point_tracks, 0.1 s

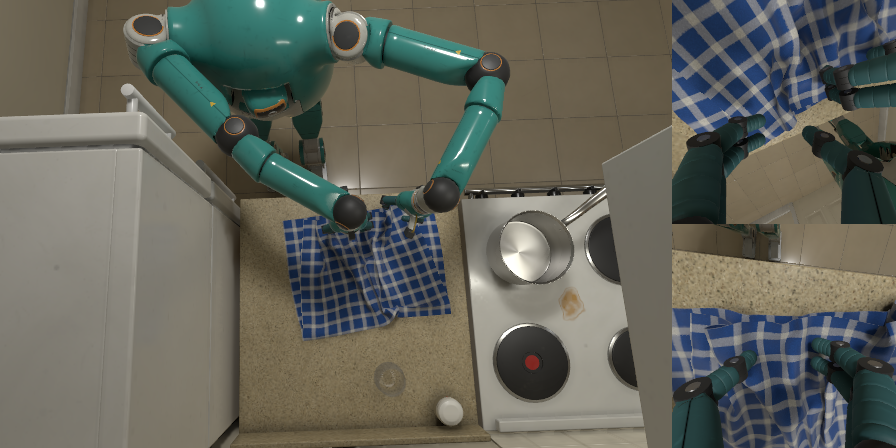R 31 9 1131, 1 14 99, 98 -19 2, 59, tips 0 -39 145, 12 38 146, -12 37 147. L 157 -35 1101, -25 10 96, -92 -34 -20, 40, tips 0 29 146, 12 -28 147, -12 -28 146. Camera 1152, -1 -19 -98
0: (347.7, 219.5, 1.012)
1: (331.9, 229.3, 1.130)
2: (361.4, 223.4, 1.131)
3: (0.000, -0.039, 0.145)
4: (0.012, 0.038, 0.146)
5: (-0.012, 0.037, 0.147)
10: (416.3, 202.4, 0.985)
11: (385.8, 205.2, 1.095)
12: (406.5, 213.2, 1.107)
13: (0.000, 0.029, 0.146)
14: (0.012, -0.028, 0.147)
15: (-0.012, -0.028, 0.146)

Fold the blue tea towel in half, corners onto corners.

0: (347.7, 219.5, 1.012)
1: (331.9, 229.2, 1.130)
2: (361.4, 223.4, 1.132)
4: (0.012, 0.038, 0.147)
5: (-0.012, 0.038, 0.147)
10: (413.8, 205.8, 1.000)
11: (383.5, 208.1, 1.109)
12: (404.0, 216.1, 1.122)
